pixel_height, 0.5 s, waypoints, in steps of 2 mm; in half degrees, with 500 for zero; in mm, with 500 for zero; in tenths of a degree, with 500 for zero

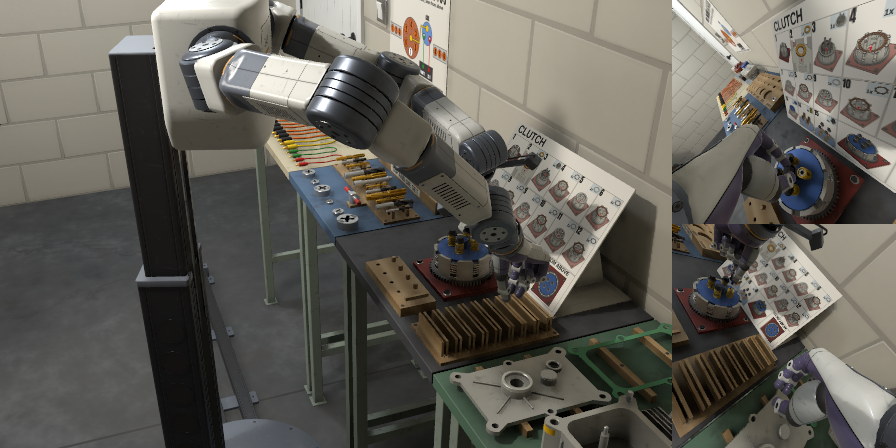R 292 725 1112, 0 100 0, 72 0 69, 10, tips 15 34 124, 23 59 125, 6 59 126, -10 40 66, -21 39 59. L 278 738 1413, -1 100 -1, 0 -1 -100, 1, tips 15 -36 124, 16 -58 125, 7 -45 63, -10 -42 56, -22 -42 51. Base. Camera 1746, -1 46 89, 100 2 0

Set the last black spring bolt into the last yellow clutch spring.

R510290511500500499499t500500500m500499499r500500500l501500499 L475224498500500500499t502483493i503518493m500500500r500501500l500500500
